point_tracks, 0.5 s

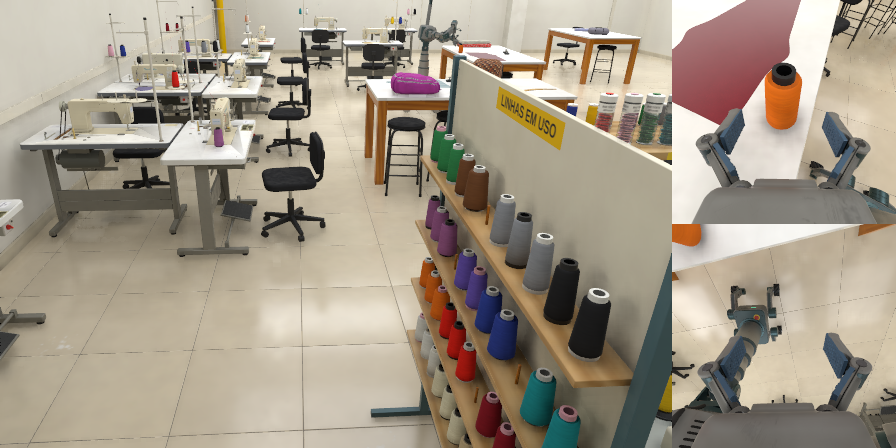R 1649 -2600 7472, -1 90 43, -9 42 -90, 96. L 1791 -2594 7725, 33 75 -57, -93 14 -34, 96. Base. Camera 1119, 1 -91 -43
0: (453.0, 29.3, 7.421)
1: (451.6, 37.9, 7.524)
2: (452.6, 38.8, 7.419)
10: (454.3, 40.3, 7.794)
11: (454.7, 44.9, 7.705)
12: (461.4, 44.7, 7.745)
base: (0.000, 0.000, 0.000)

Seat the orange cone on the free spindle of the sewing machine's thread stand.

0: (453.0, 29.3, 7.420)
1: (451.6, 37.9, 7.524)
2: (452.6, 38.8, 7.419)
10: (456.8, 42.8, 7.750)
11: (457.2, 47.6, 7.662)
12: (464.0, 47.3, 7.702)
